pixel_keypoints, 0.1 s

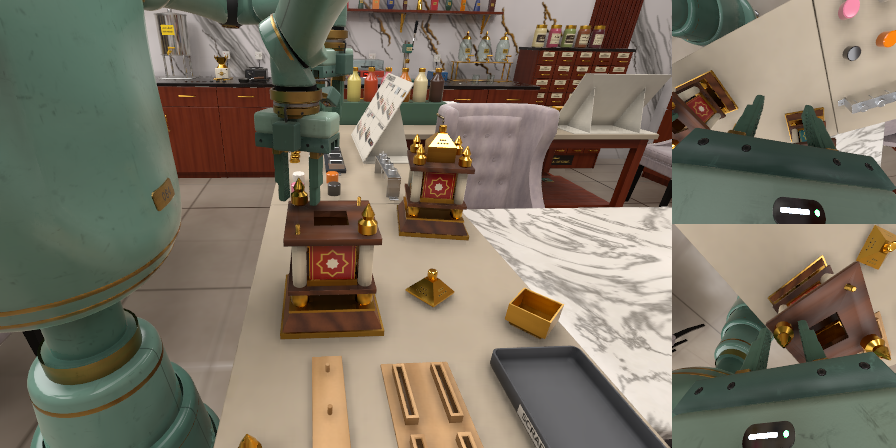R -56 -45 563, -1 90 44, 95 15 -28, 39. L -15 -221 750, -2 90 44, 52 -37 77, 54. Base. Camera 386, 2 -90 -44

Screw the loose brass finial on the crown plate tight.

R460333500443453491482456509 L492238500 B500500500
